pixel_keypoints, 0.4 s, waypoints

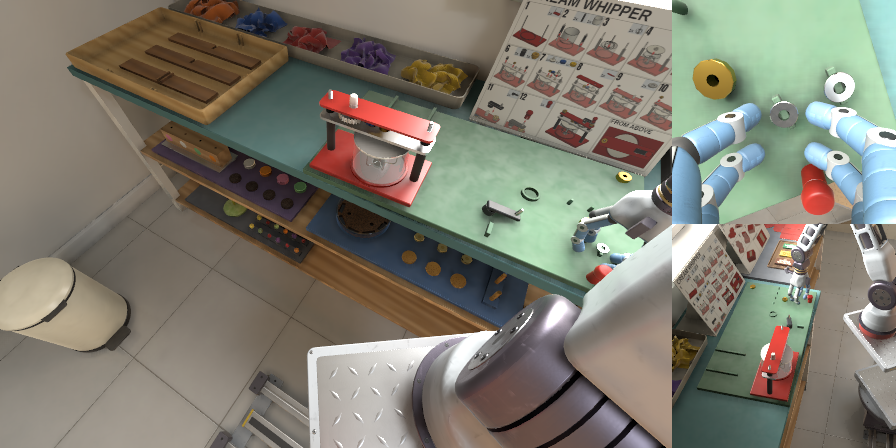R 495 51 569, 0 55 84, 56 69 -45, 34, tips 18 -25 147, 18 25 147, -18 25 147, -18 -25 147. Head -5 56. Camera 534, 0 -55 -83

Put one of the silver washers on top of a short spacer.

R816485499751528493770550506t500509500i500491500m500493500r500508500
